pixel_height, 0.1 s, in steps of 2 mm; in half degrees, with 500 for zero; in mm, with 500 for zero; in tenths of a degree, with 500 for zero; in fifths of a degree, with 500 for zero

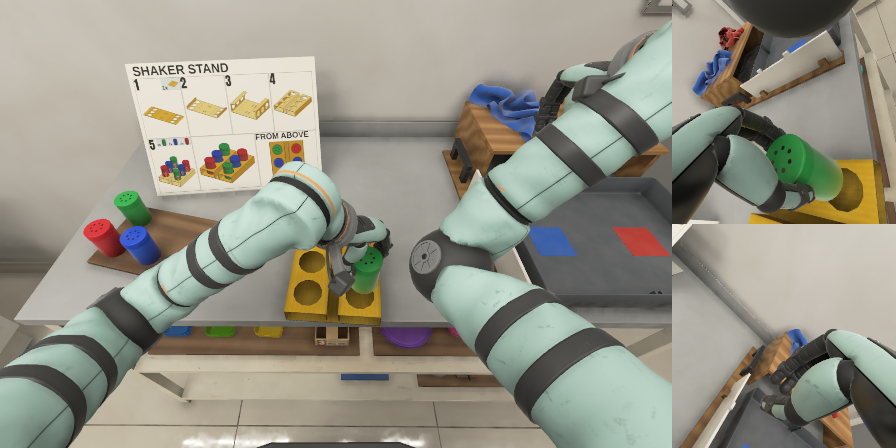R 291 235 373, 1 99 14, 5 -14 99, 12, tips 13 27 104, 17 52 106, 3 52 105. L 45 403 268, 0 100 0, -80 0 -60, 39, tips 13 -14 104, 19 -66 106, 4 -64 105. Base. Head 0 42. Camera 1368, 0 76 65, 100 0 0

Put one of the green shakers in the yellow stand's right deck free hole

R547129566500500500501t500499500i500500499m500501500 L363265477500500500485t502470491i498523495m501511497 B500500500
